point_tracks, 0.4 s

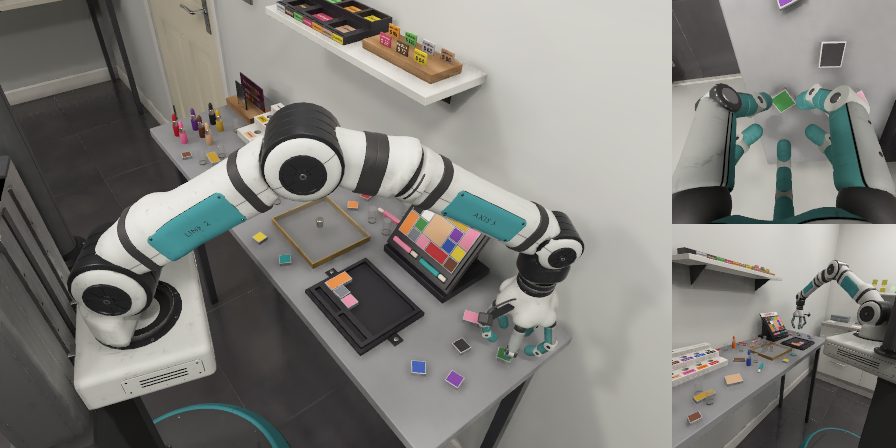R 328 211 915, 0 74 67, 42 -61 67, 51, tips 0 -34 146, 32 -11 147, 20 27 146, -20 27 146, -32 -11 147. Base. Camera 826, 0 -74 -67
0: (528.9, 294.9, 0.835)
1: (508.0, 351.6, 0.891)
2: (515.1, 322.3, 0.939)
3: (0.000, -0.034, 0.146)
4: (0.032, -0.011, 0.147)
5: (0.020, 0.027, 0.146)
6: (-0.020, 0.027, 0.146)
7: (-0.032, -0.011, 0.147)
base: (0.000, 0.000, 0.000)

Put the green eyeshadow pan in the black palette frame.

0: (524.5, 305.4, 0.854)
1: (504.4, 358.1, 0.914)
2: (511.3, 333.2, 0.955)
3: (0.000, -0.028, 0.146)
4: (0.026, -0.008, 0.147)
5: (0.017, 0.024, 0.146)
6: (-0.017, 0.023, 0.146)
7: (-0.026, -0.008, 0.147)
